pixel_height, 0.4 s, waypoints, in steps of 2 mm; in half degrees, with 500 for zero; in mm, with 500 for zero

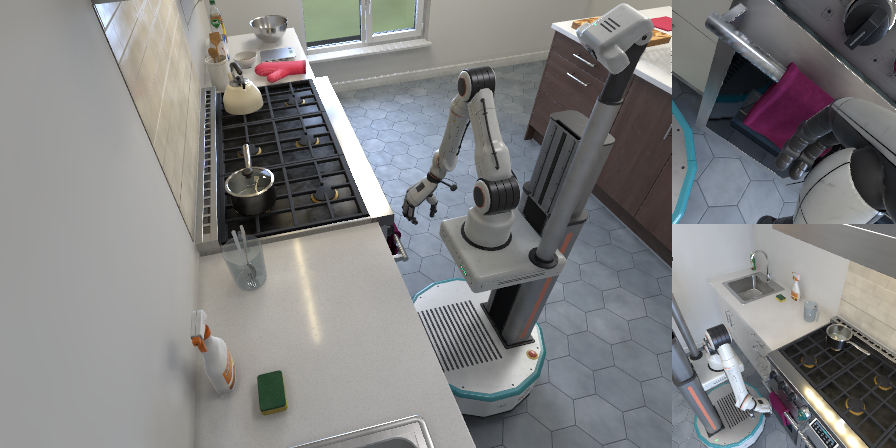R 316 1288 1378, 21 98 6, -95 22 -21, 57, tips 21 27 177, 30 106 178, 6 106 178, -18 106 173, -39 110 155. Camera 1962, -4 69 72, 100 6 0

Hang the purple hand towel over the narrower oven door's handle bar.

R429203372497500507502t500499500i500501500m500501500r500502500l500501500
